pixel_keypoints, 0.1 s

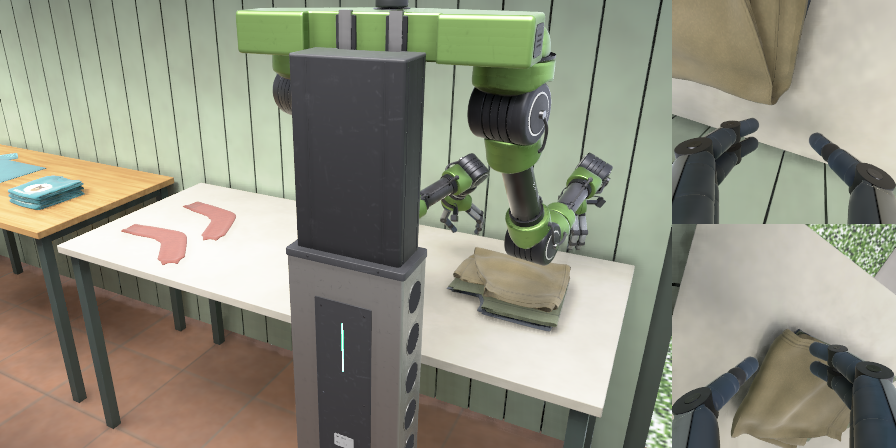R 666 45 1708, 0 94 35, 9 35 -93, 55, tips 0 -37 145, 12 36 147, -12 36 147. L 396 12 1827, 36 70 61, -88 5 47, 54, tips 0 36 146, 12 -35 147, -12 -35 147. Base. Camera 856, -2 -92 -39

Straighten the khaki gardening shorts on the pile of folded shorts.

R735464502725517498734529502t500500500i500500500m500500500 L621461500616503502641508496t500500500i500500500m500500500 B500500500
